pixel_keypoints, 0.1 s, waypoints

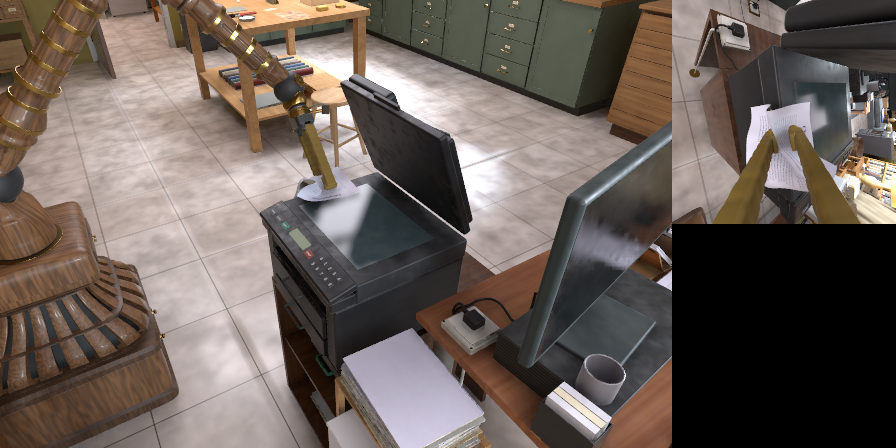R -27 -119 1423, 36 93 -6, 35 -20 -92, 20. Camera 1585, -3 -81 -59

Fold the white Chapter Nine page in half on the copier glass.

R475384500488441497491437503
